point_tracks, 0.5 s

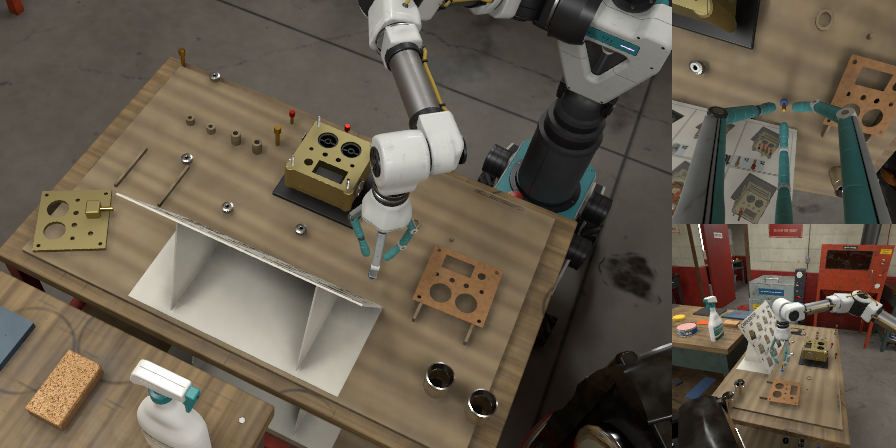R 73 63 1385, -7 56 83, 76 57 -32, 30, tips 0 -21 199, 18 11 199, -19 11 199. Base. Camera 1250, 7 -56 -83
0: (383.0, 220.8, 1.286)
1: (364.4, 249.8, 1.393)
2: (385.7, 265.7, 1.377)
3: (0.000, -0.021, 0.199)
4: (0.018, 0.011, 0.199)
5: (-0.019, 0.011, 0.199)
base: (0.000, 0.000, 0.000)

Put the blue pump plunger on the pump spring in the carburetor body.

0: (381.1, 226.7, 1.302)
1: (365.4, 256.8, 1.408)
2: (381.2, 268.7, 1.396)
3: (0.000, -0.016, 0.199)
4: (0.013, 0.007, 0.198)
5: (-0.013, 0.008, 0.198)
